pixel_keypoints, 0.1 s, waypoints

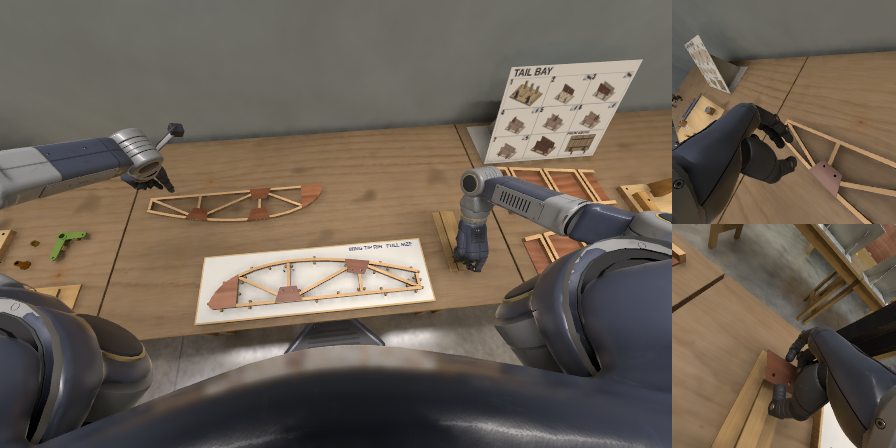R 367 93 718, -1 45 89, 10 89 -45, 22, tips 17 21 107, 17 71 108, 6 44 65, -10 42 57, -22 41 52. L -473 -106 688, 0 45 89, 87 44 -22, 18, tips 15 -30 124, 24 -64 125, 6 -64 125, -9 -40 66, -21 -39 59. Base. Head -6 63. Camera 717, 0 -45 -89

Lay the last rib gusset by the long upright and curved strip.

R649520485624538483628551492t500504499i500496498m500500500r500500500l501499501 L299398500336447499324437502t500500500i500500500m500500500r500500500l500500501 B500500500 E500498
